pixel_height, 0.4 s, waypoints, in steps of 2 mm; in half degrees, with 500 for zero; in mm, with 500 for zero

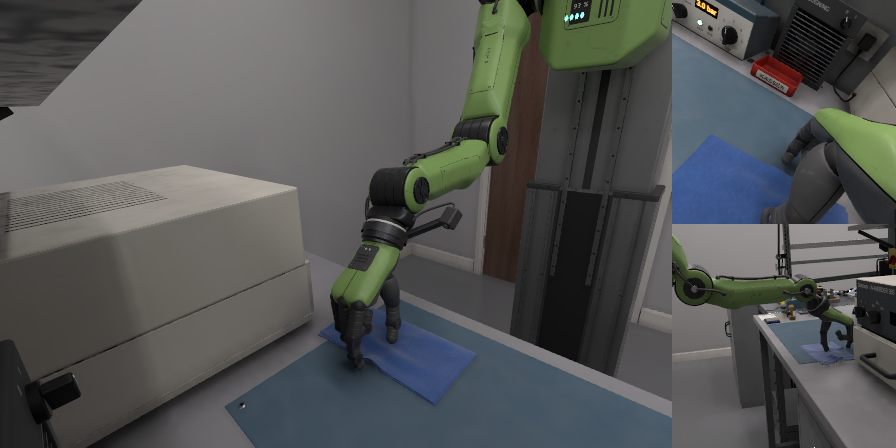R 31 304 372, 6 99 -12, -72 -4 -70, 36, tips 15 9 123, 15 78 125, 6 43 74, -10 40 66. Camera 1182, -2 32 95, 100 7 0

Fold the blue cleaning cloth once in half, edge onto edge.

R370350438502500499495t500506502i500500500m500500500r500500500
